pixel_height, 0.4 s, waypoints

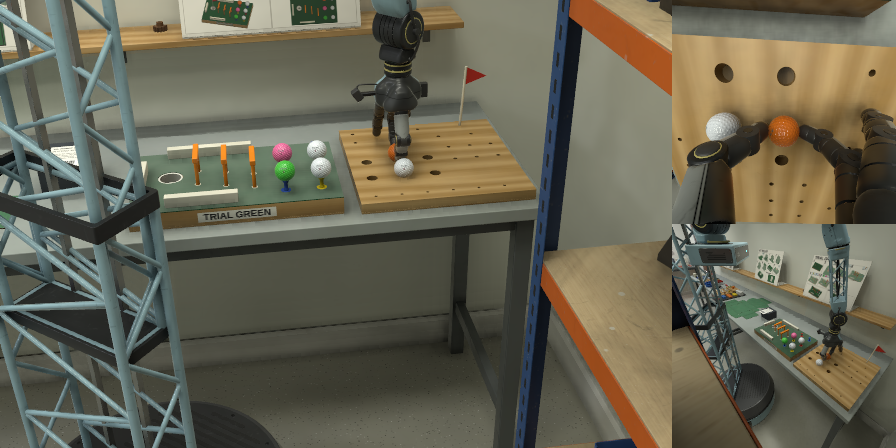R 112 804 1739, 0 100 0, -12 0 99, 38, tips 0 -32 176, 30 106 171, 0 29 178, -30 108 170. Base. Camera 832, -2 50 87, 100 3 0

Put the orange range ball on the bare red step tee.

R396142040500500500485t500508498i500494503m500487497r500493503 B500500500
